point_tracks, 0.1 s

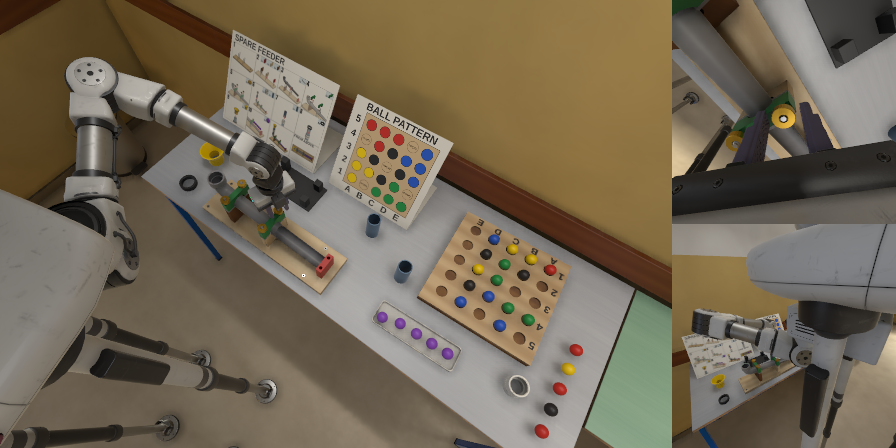R -162 -40 1019, 1 46 89, 83 -49 24, 36. Base. Camera 1770, -1 -46 -89
0: (269.9, 185.0, 0.912)
1: (268.3, 213.5, 1.012)
2: (285.9, 203.7, 1.026)
base: (0.000, 0.000, 0.000)

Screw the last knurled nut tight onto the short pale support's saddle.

0: (269.9, 185.1, 0.913)
1: (274.4, 211.0, 1.016)
2: (279.8, 206.4, 1.023)
